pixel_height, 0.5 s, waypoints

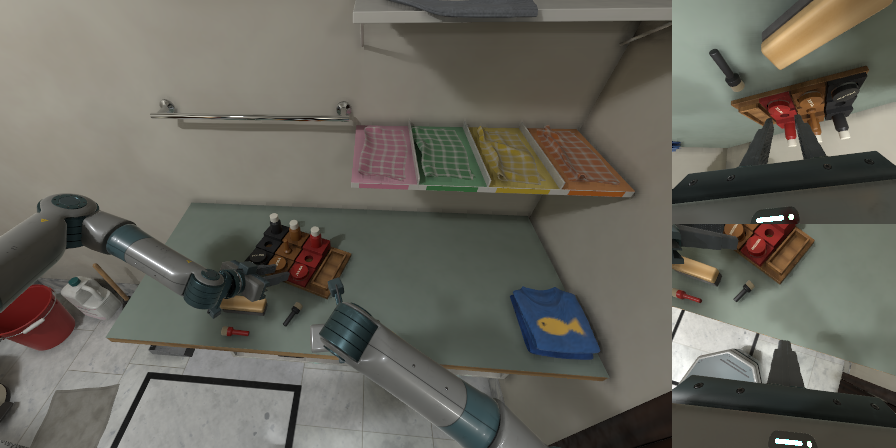R -1 687 313, -3 93 37, 100 0 7, 0. L -189 734 541, 44 64 63, -82 0 57, 40. Base. Camera 834, -2 71 71, 100 3 0

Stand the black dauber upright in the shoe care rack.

R343339147500500500500 L283295089475497517500 B500500500
